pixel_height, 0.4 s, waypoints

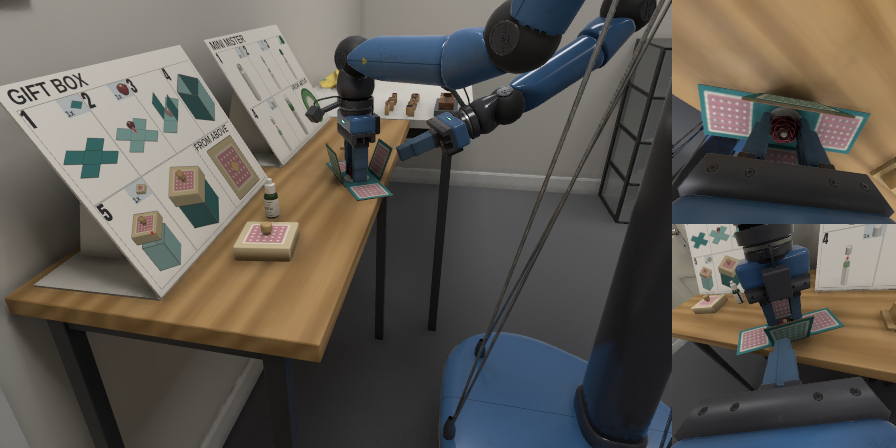R 131 303 912, -92 37 -15, -16 1 99, 0. L 33 339 900, 1 100 1, -28 -1 96, 37. Base. Camera 354, -1 45 89, 100 2 0

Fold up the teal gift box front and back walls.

R402146061498506507500 L355171016500500500494 B500500500
